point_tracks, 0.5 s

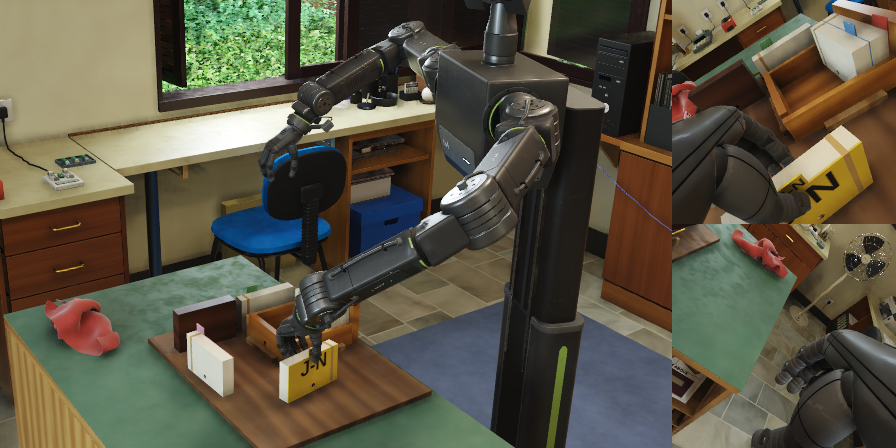R -133 -119 2252, -3 92 38, -87 16 -46, 42, tips 13 12 105, 17 66 106, 3 67 105, -10 67 102, -23 69 92. L -50 235 1689, 14 86 50, 63 31 -71, 19, tips 13 -22 104, 18 -54 106, 3 -53 105, -11 -51 103, -23 -50 92. Base. Camera 1835, 3 -92 -38
0: (280.6, 126.1, 2.206)
1: (291.7, 172.1, 2.266)
2: (268.5, 175.7, 2.237)
3: (0.013, 0.012, 0.105)
4: (0.017, 0.066, 0.106)
5: (0.003, 0.067, 0.105)
6: (-0.010, 0.067, 0.102)
7: (-0.023, 0.069, 0.092)
10: (297.3, 298.7, 1.629)
11: (314.3, 357.1, 1.675)
12: (301.2, 348.3, 1.703)
13: (0.013, -0.022, 0.104)
14: (0.018, -0.054, 0.106)
15: (0.003, -0.053, 0.105)
16: (-0.011, -0.051, 0.103)
17: (-0.023, -0.050, 0.092)
base: (0.000, 0.000, 0.000)

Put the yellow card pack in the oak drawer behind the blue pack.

0: (280.8, 126.0, 2.206)
1: (291.9, 172.0, 2.266)
2: (268.7, 175.5, 2.237)
4: (0.017, 0.065, 0.106)
5: (0.003, 0.067, 0.106)
10: (298.2, 242.4, 1.604)
11: (312.7, 300.2, 1.660)
12: (303.0, 295.9, 1.674)
13: (0.012, -0.040, 0.099)
14: (0.017, -0.042, 0.102)
15: (0.003, -0.050, 0.103)
16: (-0.011, -0.049, 0.102)
17: (-0.023, -0.049, 0.092)
